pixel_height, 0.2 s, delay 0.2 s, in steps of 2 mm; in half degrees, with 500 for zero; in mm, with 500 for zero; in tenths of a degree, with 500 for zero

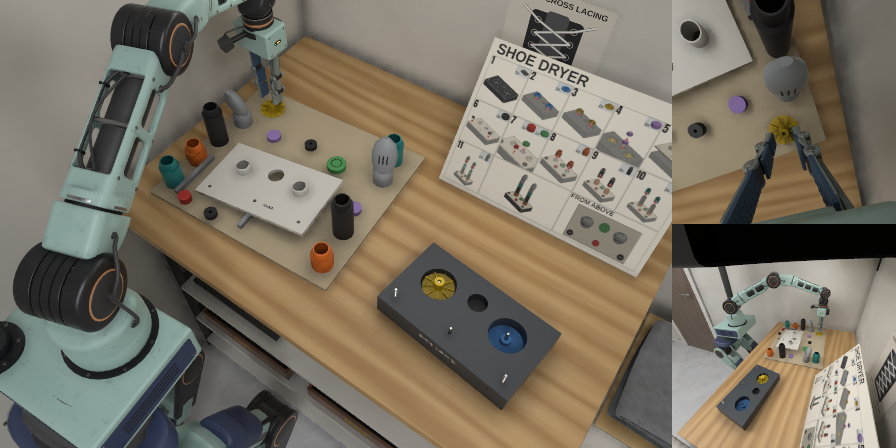R -182 884 1031, 0 100 0, -78 0 62, 31. Base. Camera 1746, -3 81 59, 100 4 0

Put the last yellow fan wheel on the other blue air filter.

R271096422500500500500 B500500500
